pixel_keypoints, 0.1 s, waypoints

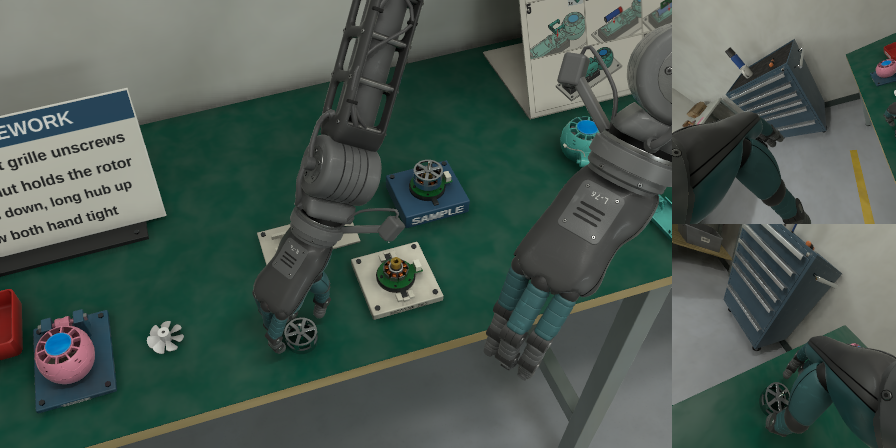R -47 132 933, 6 64 76, -70 57 -43, 36, tips 15 12 124, 16 82 125, 6 44 74, -10 40 66. L 176 70 633, 5 64 76, 69 -58 44, 96, tips 15 12 123, 21 -106 124, 4 -106 125, -13 -107 122. Base. Camera 829, -5 -64 -76

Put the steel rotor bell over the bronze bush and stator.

R453578513479638513446682511t500499500i500500499m500500499r500500499 L727483500 B500500500
